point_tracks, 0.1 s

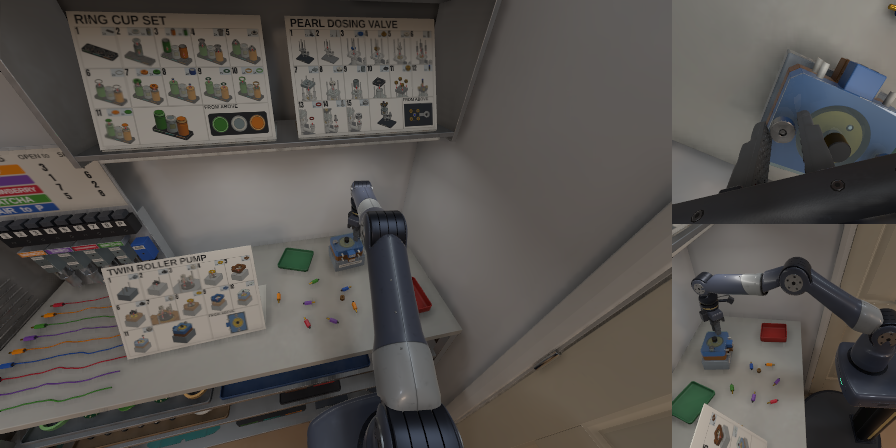R 95 52 963, 0 79 61, -55 52 -66, 27. Base. Camera 774, 0 -78 -62
0: (358.7, 212.2, 0.889)
1: (359.6, 232.1, 0.978)
2: (354.4, 238.1, 0.948)
base: (0.000, 0.000, 0.000)

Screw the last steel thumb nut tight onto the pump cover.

0: (358.9, 212.2, 0.889)
1: (357.1, 231.0, 0.984)
2: (357.3, 239.2, 0.942)
